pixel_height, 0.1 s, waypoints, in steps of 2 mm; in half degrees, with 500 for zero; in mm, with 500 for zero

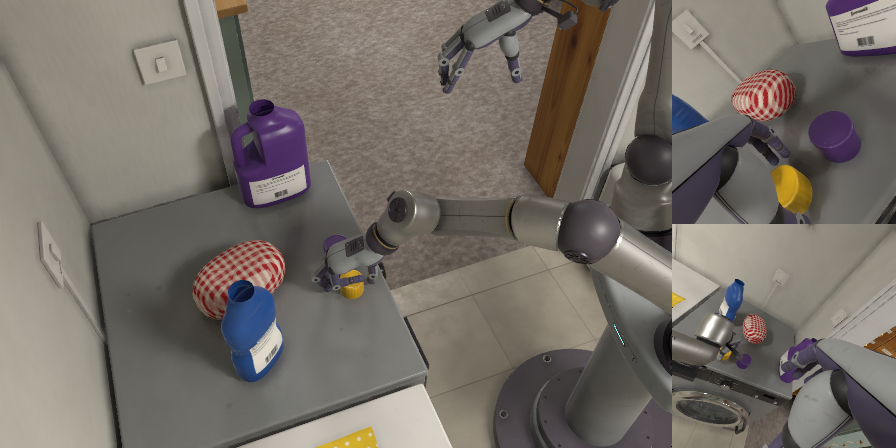R 222 787 958, 0 100 0, -100 0 -7, 106, tips 16 -12 136, 28 115 137, 5 116 138, -18 116 134. L -31 1136 769, 0 100 0, 100 0 7, 72, tips 17 -7 137, 27 -95 138, 5 -96 138, -11 -30 88. Camera 2013, -4 78 63, 100 5 0

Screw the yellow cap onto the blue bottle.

R481078613500500500496t500507502i500495501m500496501r500495500 L348279439501500500488t500492500i499506500m500508500r500500499
